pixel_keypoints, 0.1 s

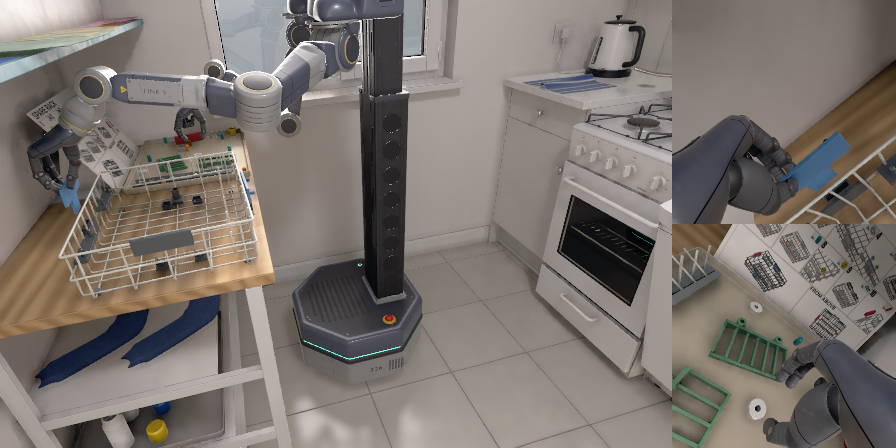R -500 -308 1447, 6 87 50, -97 17 -18, 43, tips 15 18 124, 23 75 126, 6 76 125, -10 40 66, -21 39 59. L -578 -86 876, -6 88 47, 98 -3 18, 1, tips 15 -36 124, 21 -53 126, 4 -52 124, -13 -49 121, -28 -49 110. Base. Camera 1328, -6 -86 -50

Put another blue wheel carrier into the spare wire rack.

R350317500366366499351370501t500500500i500500500m500500500r500500500l500500500 L215365508236447507228447509t500486495i499508497m500501500r501503498l500500500
